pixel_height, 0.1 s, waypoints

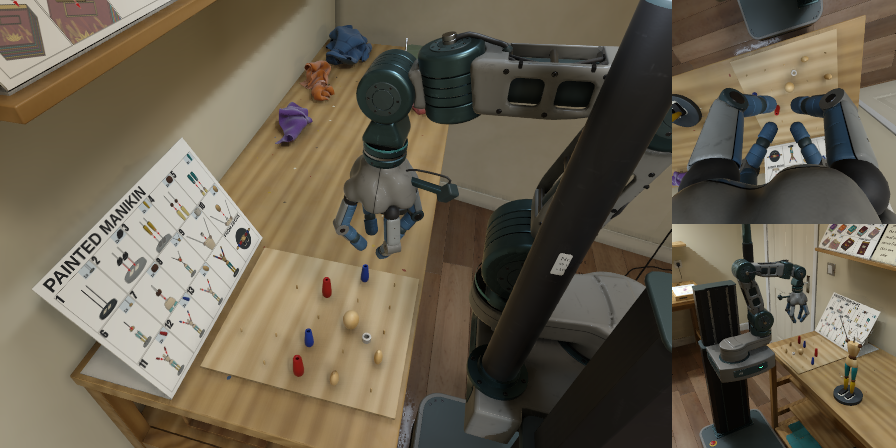R 66 500 500, 0 100 0, -97 0 -25, 34, tips 0 -27 157, 25 0 156, 0 26 156, -26 0 156. Base. Camera 758, 0 68 73, 100 0 0

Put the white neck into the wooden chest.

R375255229500517500496t500502500i498500501m500498501r502500501 B500500500
